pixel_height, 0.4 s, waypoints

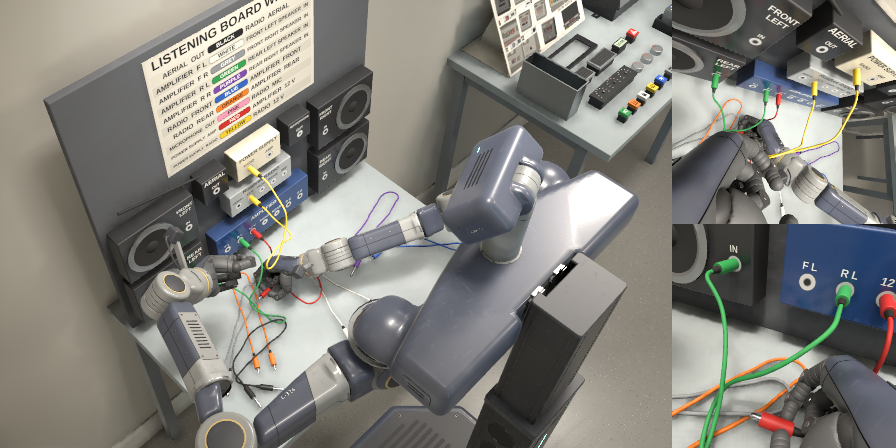R -142 1574 1012, -39 86 -34, -76 -9 65, 0, tips 19 35 106, 19 56 107, 7 44 65, -9 40 58, -21 40 53. L -142 1224 869, 89 21 41, 43 -68 -59, 12, tips 18 -28 107, 17 -67 108, 6 -43 74, -10 -40 66, -22 -39 59. Base. Camera 1571, 2 79 62, 100 -2 0

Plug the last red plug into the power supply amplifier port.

R272297000499501500501t501516491i503483490m500501498r499501499l500500500 L251258347500500500501t500501500i500500500m500500501r500500500l500500500 B500500500
